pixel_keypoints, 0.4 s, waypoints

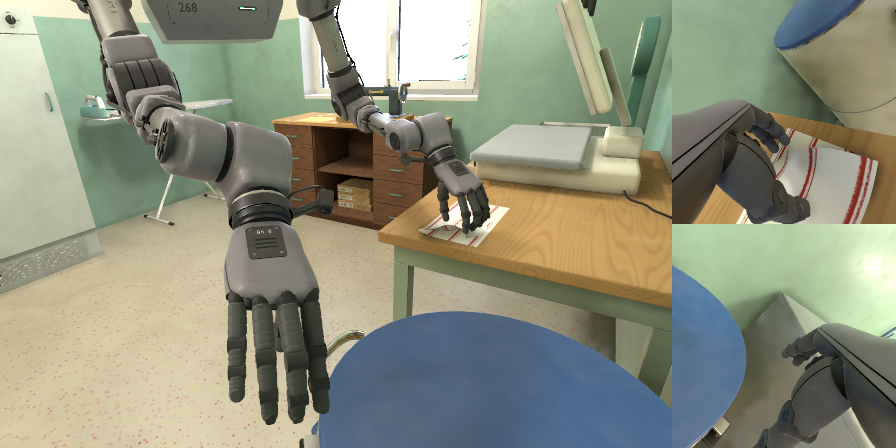R -41 135 366, 2 99 14, 32 12 -94, 96, tips 15 -12 123, 26 105 124, 5 106 125, -16 106 122, -40 102 103. L 279 -6 893, 16 91 39, -39 -31 87, 64, tips 15 -7 124, 24 -86 126, 5 -86 125, -14 -87 122, -36 -87 109. Base. Camera 1136, -4 -92 -38

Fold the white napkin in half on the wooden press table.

R452525500 L617423502607489505632506498t500500500i500500500m500500500r500500500l500500500 B500500500
